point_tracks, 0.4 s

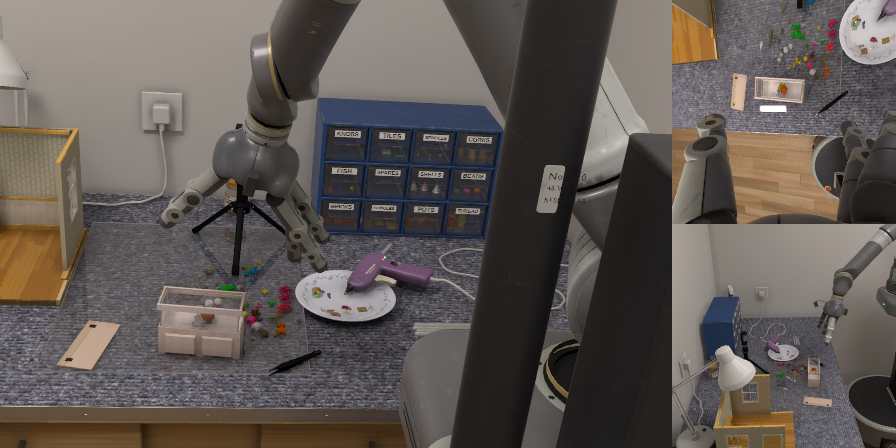R -143 12 1201, -30 73 62, 95 27 14, 152, tips 0 -93 176, 30 125 157, 0 91 178, -30 125 157. Camera 767, 8 -90 -43
0: (253.5, 166.0, 1.127)
1: (172.9, 215.3, 1.189)
2: (292.0, 248.2, 1.213)
3: (0.000, -0.093, 0.176)
4: (0.030, 0.125, 0.157)
5: (0.000, 0.091, 0.178)
6: (-0.030, 0.125, 0.157)

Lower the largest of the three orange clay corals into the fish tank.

done
